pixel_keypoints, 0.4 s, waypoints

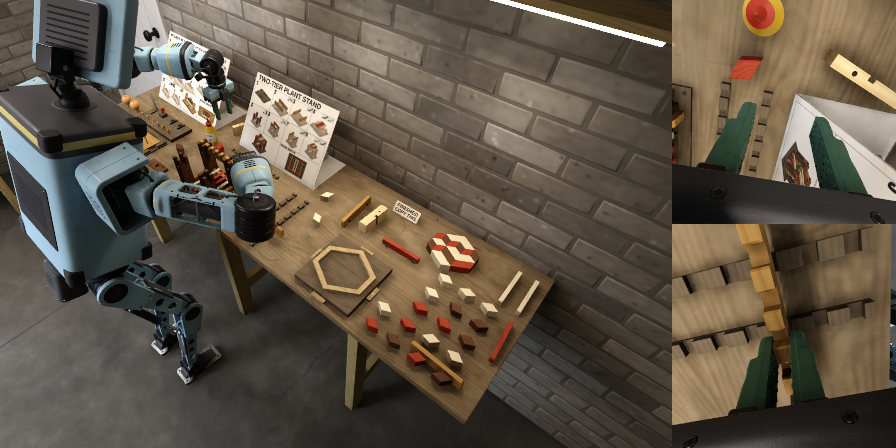R -269 -40 1416, 0 67 74, -66 56 -50, 12. L -437 -430 1641, 0 67 74, 66 -56 50, 46. Base. Camera 1076, 0 -67 -74

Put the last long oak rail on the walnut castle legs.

R408404455416445456411450460 L381292500 B500500500
